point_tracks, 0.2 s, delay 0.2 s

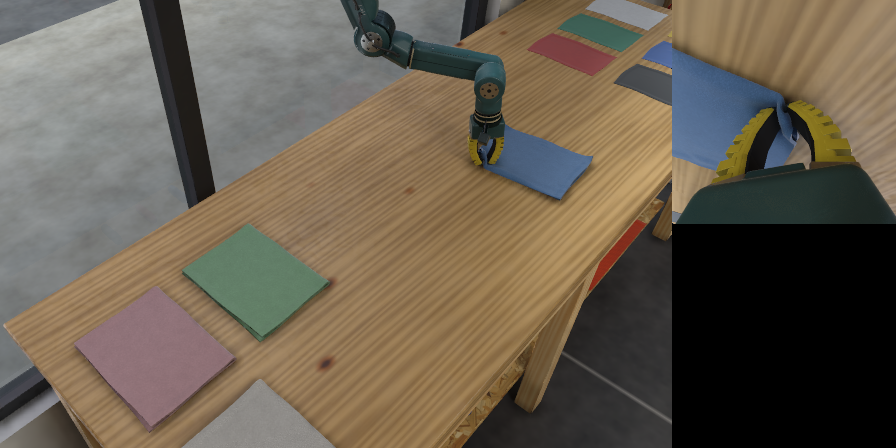R 385 -164 1620, 11 71 69, -99 7 8, 12. Base. Camera 1026, -1 -72 -70
0: (486.1, 121.6, 1.537)
1: (489.4, 159.3, 1.619)
2: (477.2, 160.2, 1.621)
base: (0.000, 0.000, 0.000)

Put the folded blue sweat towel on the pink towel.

0: (489.9, 119.7, 1.533)
1: (489.3, 157.9, 1.616)
2: (479.7, 158.4, 1.617)
